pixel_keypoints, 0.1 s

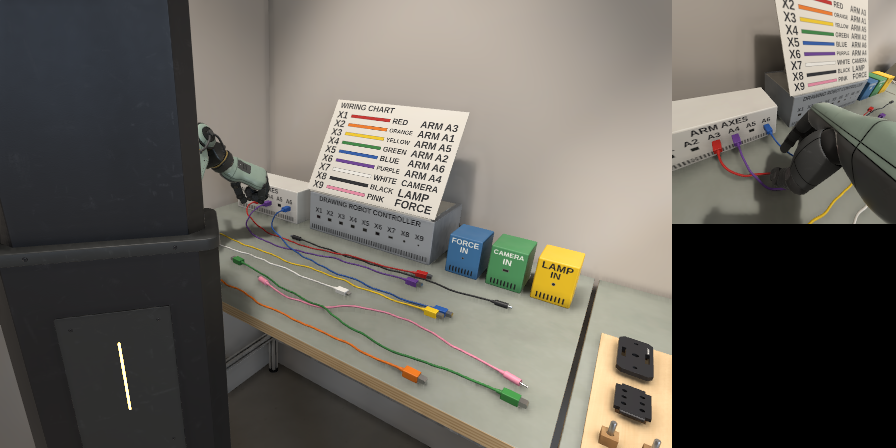R -250 -76 1251, -10 65 75, 99 0 13, 16, tips 19 32 148, 20 81 150, 8 52 89, -13 49 79. Base. Camera 493, 4 -93 -36

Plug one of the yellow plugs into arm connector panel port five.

R409423489400468485412467491t500500500i500500500m500500500r500500499 B500500500
